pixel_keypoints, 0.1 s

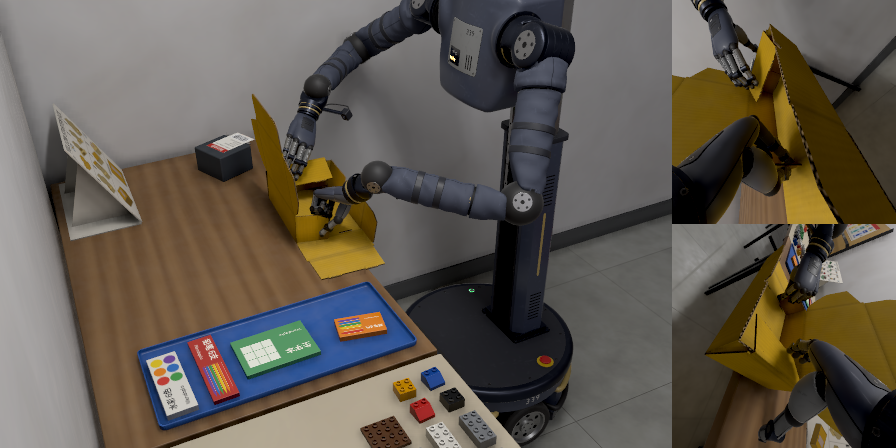R -116 -151 1913, -47 80 37, 12 47 -87, 96, tips 15 -17 120, 21 112 120, 4 112 122, -12 109 119, -28 108 100. L -34 12 1733, -43 85 30, 50 51 -70, 0, tips 8 -31 122, 19 -40 121, 6 -45 62, -11 -43 56, -22 -42 51. Base. Camera 1733, -5 -85 -52

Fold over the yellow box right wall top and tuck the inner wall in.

R480358499461401503458427502t500495497i500504498m500504498r500508497l500504497 L507450504488516504484510504t511468486i506527480m500500501r500500500l500500500 B500500500
